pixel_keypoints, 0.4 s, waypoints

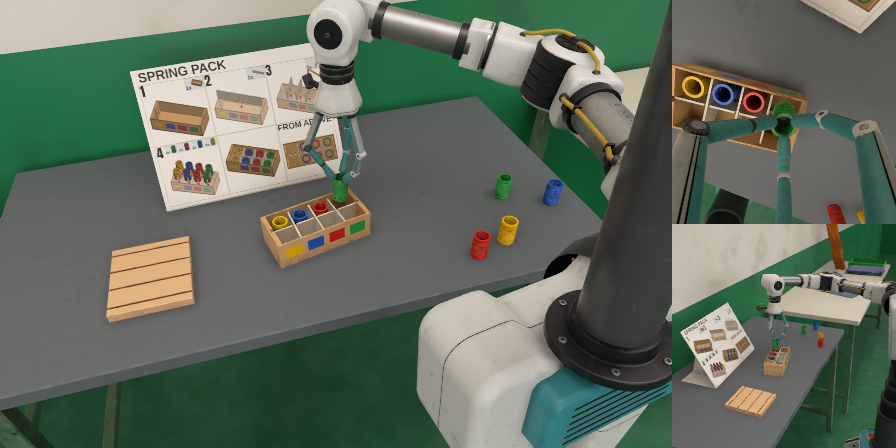R 9 -100 996, 3 74 67, 98 -17 14, 18, tips 0 -15 198, 14 8 198, -14 8 198. Base. Camera 713, -3 -74 -67

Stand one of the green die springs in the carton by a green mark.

R503367523498445523510441520t500509497i487493495m513493495 B500500500
